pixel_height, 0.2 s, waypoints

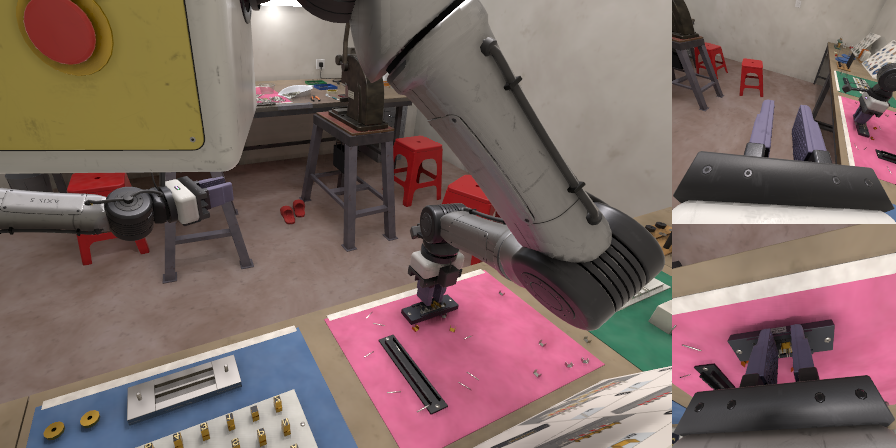R 215 521 607, 0 100 0, 91 0 41, 18. L -218 333 691, 77 0 64, 64 0 -77, 24. Base. Camera 554, 2 51 86, 100 -3 0

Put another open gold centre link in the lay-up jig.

R430291040500499499500 L222189221501501500500 B500500500
